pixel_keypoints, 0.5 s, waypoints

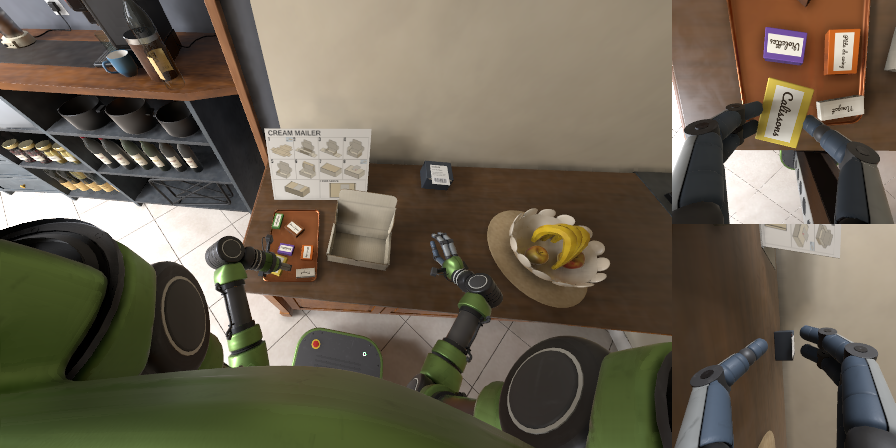R 366 61 836, -25 -76 60, -3 -61 -79, 36, tips 0 -27 145, 12 26 147, -12 26 147. L -207 148 795, 4 28 96, 99 14 -8, 43, tips 0 28 145, 12 -30 146, -12 -34 146. Base. Camera 839, 0 -51 -86

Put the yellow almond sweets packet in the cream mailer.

R616566500595530505600516495t500500500i500500500m500500500 L469514548482523545469520544t500484495i500516496m500514498 B500500500
